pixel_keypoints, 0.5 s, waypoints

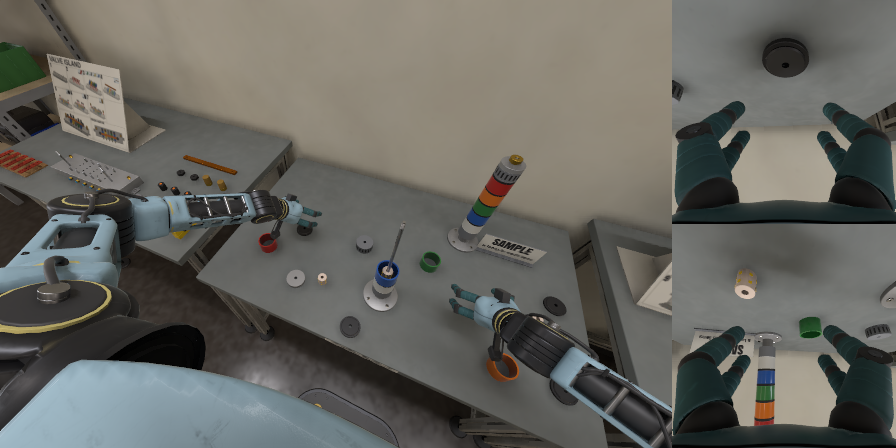R 343 181 624, 8 -6 99, -99 -10 8, 81, tips 18 -48 131, 19 49 131, -19 48 131, -19 -48 131. L -103 -37 832, 38 2 92, -83 -44 35, 80, tips 18 48 131, 19 -48 131, -19 -48 131, -19 47 131. Base. Camera 708, 0 -63 -78

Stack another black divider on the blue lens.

R682638532675615519636602529t501500500i500500500m500500500r500500500 L447478500457473498479490502t500501501i500500500m500500500r500500500 B500500500
